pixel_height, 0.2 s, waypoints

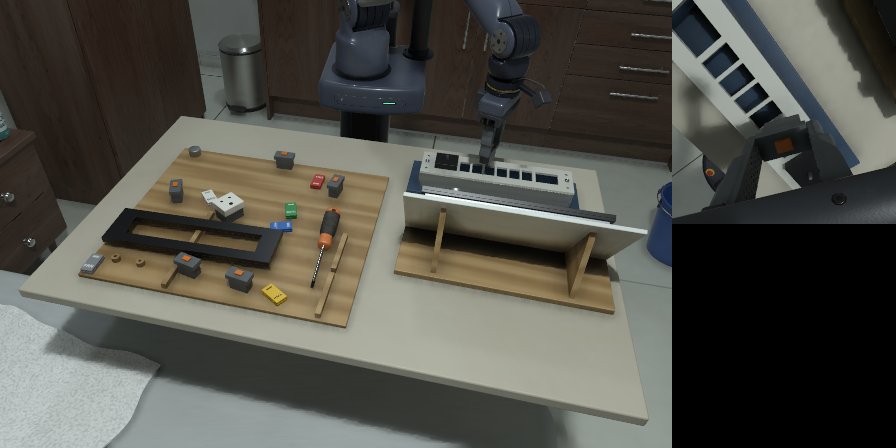R 318 591 953, -1 100 0, -56 -1 -83, 43. Base. Camera 715, 0 64 76, 100 0 0

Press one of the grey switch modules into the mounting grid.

R517147119500475499490 B500500500
